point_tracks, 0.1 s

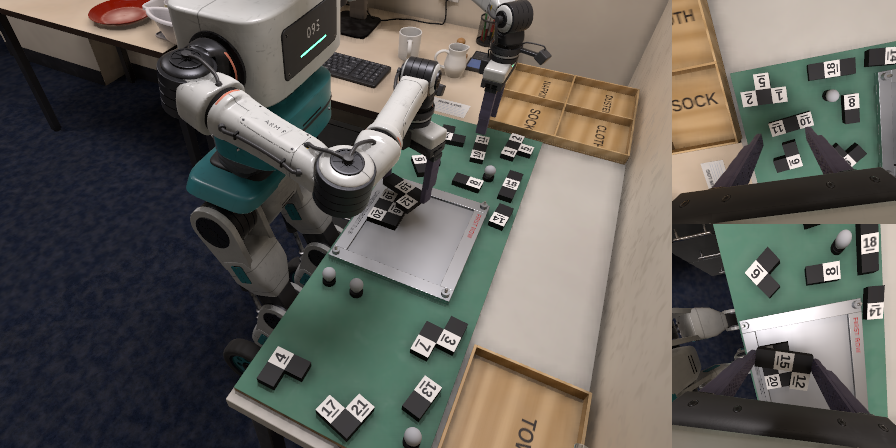R 153 -87 1055, 0 70 72, 69 52 -51, 101. L 379 -261 1207, 0 69 72, -49 63 -60, 77. Base. Camera 788, -1 -69 -72
0: (410.7, 138.2, 0.968)
1: (384.3, 170.4, 1.085)
2: (426.2, 196.7, 1.024)
10: (497.5, 75.4, 1.121)
11: (480.0, 129.1, 1.178)
12: (491.7, 109.8, 1.236)
base: (0.000, 0.000, 0.000)

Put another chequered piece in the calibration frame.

0: (413.6, 134.0, 0.981)
1: (386.2, 168.5, 1.093)
2: (430.3, 188.9, 1.044)
